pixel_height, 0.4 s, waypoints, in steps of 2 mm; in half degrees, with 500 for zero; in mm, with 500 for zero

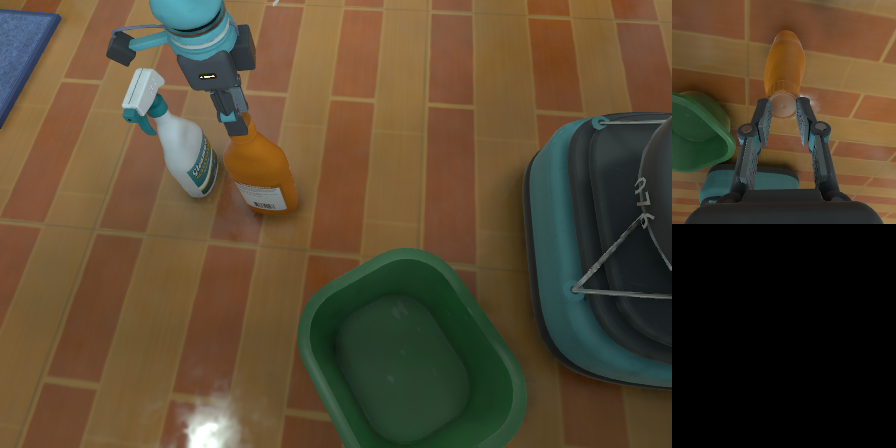R -152 443 341, 0 100 -1, -7 1 100, 28. Camera 711, -4 92 38, 100 4 0

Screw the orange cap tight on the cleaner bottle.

R234111137501478500498
